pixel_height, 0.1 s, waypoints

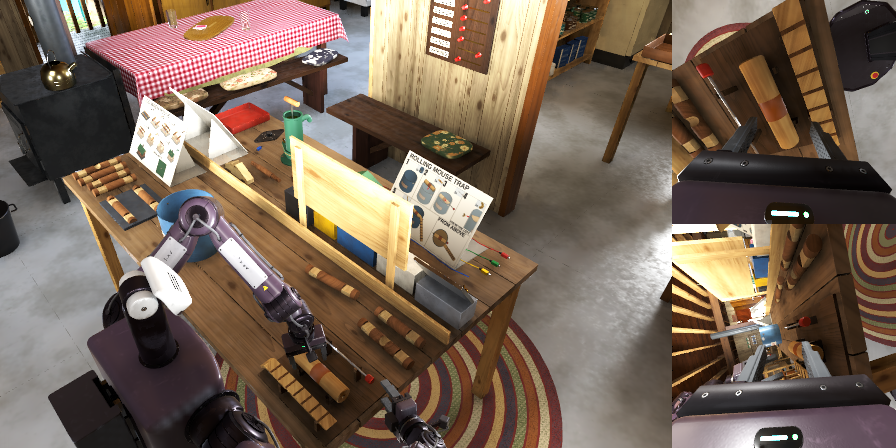R 117 1209 782, -39 24 89, 3 97 -25, 50. L -91 1205 887, 9 99 8, -96 10 -25, 76. Base. Camera 1339, -1 63 78, 100 1 0

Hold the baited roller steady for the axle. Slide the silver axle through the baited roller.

R386385117543473443500 L312361118499475495500 B500500500
